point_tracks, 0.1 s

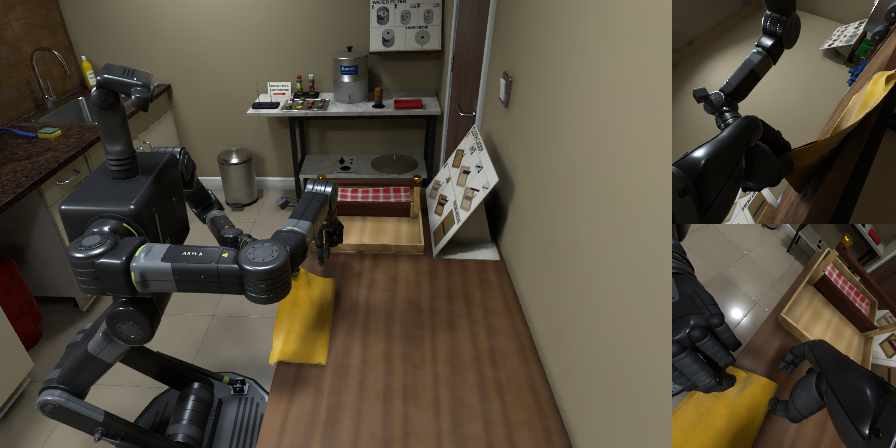R -36 91 1253, 1 97 25, 11 -25 96, 45, tips 15 17 124, 24 77 126, 7 77 126, -10 41 66, -21 39 59. L -116 130 1244, 85 53 4, -28 38 88, 0, tips 16 -38 124, 23 -53 125, 6 -53 125, -10 -42 59, -21 -41 53. Base. Camera 833, -4 -84 -54
0: (320.9, 213.4, 1.223)
1: (320.1, 260.1, 1.222)
2: (323.3, 252.5, 1.284)
3: (0.015, 0.017, 0.124)
4: (0.024, 0.077, 0.126)
5: (0.007, 0.077, 0.126)
6: (-0.010, 0.041, 0.066)
7: (-0.021, 0.039, 0.059)
10: (254.7, 247.4, 1.240)
11: (291.7, 271.8, 1.253)
12: (293.1, 269.7, 1.235)
13: (0.016, -0.038, 0.124)
14: (0.023, -0.053, 0.125)
15: (0.006, -0.053, 0.125)
16: (-0.010, -0.042, 0.059)
17: (-0.021, -0.041, 0.053)
base: (0.000, 0.000, 0.000)

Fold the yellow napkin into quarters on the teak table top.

0: (320.8, 214.0, 1.227)
1: (319.6, 260.6, 1.224)
2: (322.8, 253.1, 1.287)
3: (0.015, 0.016, 0.124)
7: (-0.021, 0.040, 0.059)
10: (254.7, 247.3, 1.239)
11: (291.7, 271.7, 1.252)
12: (293.1, 269.6, 1.235)
13: (0.016, -0.042, 0.123)
14: (0.023, -0.051, 0.125)
15: (0.006, -0.051, 0.124)
16: (-0.011, -0.042, 0.059)
